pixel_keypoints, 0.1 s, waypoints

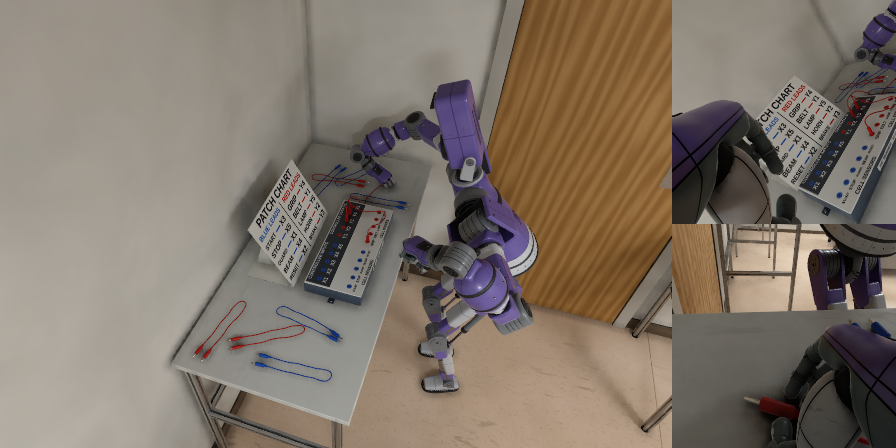R 243 -193 2283, 34 40 85, 70 50 -51, 11, tips 17 29 106, 18 65 108, 6 44 74, -10 40 66. L 216 107 1381, -15 53 83, 56 74 -37, 11, tips 17 -28 107, 17 -66 108, 7 -44 74, -10 -40 66. Base. Camera 1466, -1 -71 -70

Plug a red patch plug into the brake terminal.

R544418500549436498552438501t500505500i500495500m500500500r500500500 L587523501579561501572549501t499499500i500500500m500500500r500499500 B501500500
